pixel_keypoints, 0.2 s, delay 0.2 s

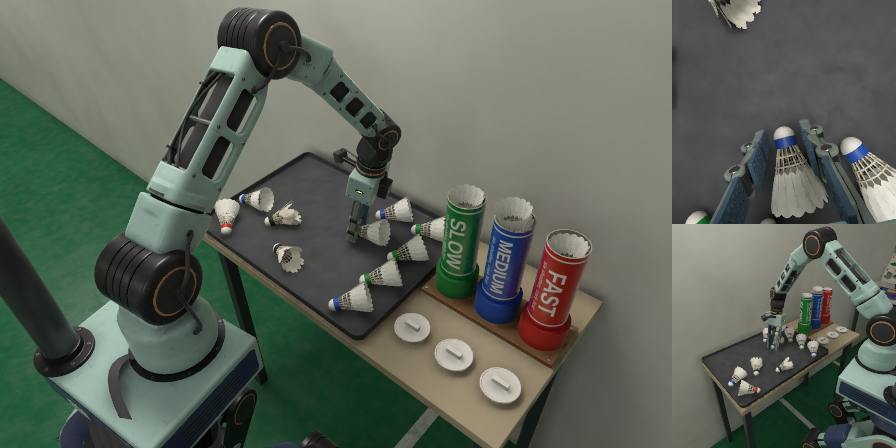R 50 8 1224, -13 68 72, 42 -62 66, 40. Camera 845, -6 -75 -66

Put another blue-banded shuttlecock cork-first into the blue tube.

R528448500517512505524496495
